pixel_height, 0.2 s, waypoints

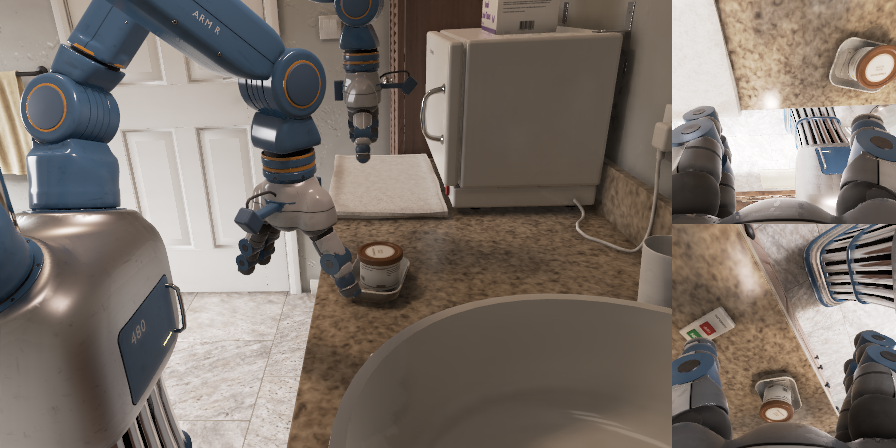R -60 288 554, 0 100 0, -83 0 56, 115, tips 0 -72 115, 15 71 117, -15 70 117. L 37 214 872, 0 100 0, -6 0 -100, 115, tips 0 72 115, 15 -68 119, -15 -68 119. Camera 408, -2 39 92, 100 5 0

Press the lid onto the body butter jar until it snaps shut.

R297267120500501500500t500500500i500500500m499500500 L362139194500498500500t500500500i500497498m500496498
